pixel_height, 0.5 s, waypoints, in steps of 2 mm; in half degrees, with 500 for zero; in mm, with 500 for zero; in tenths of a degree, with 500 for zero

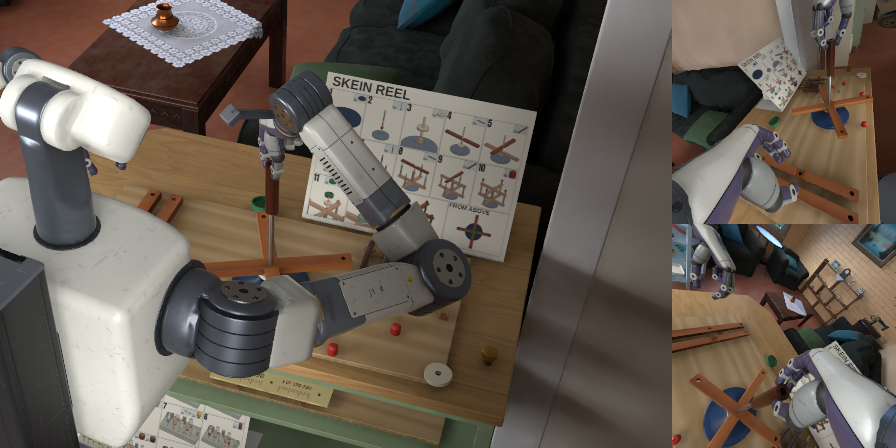R -54 915 1248, -1 100 1, -25 -1 97, 15, tips 15 32 124, 23 64 125, 6 60 124, -10 43 56, -22 42 51. L -359 997 1344, 16 94 -31, -88 0 -47, 35, tips 15 -22 124, 24 -72 125, 6 -72 126, -10 -40 66, -21 -39 60. Base. Camera 1928, 4 64 77, 100 -6 0

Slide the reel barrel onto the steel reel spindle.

R272183489500500500485t500514496i499491497m501494498r500500500l501499501 L106164466500500500501t500500500i500500500m500500500r500500499l500500500 B500500500
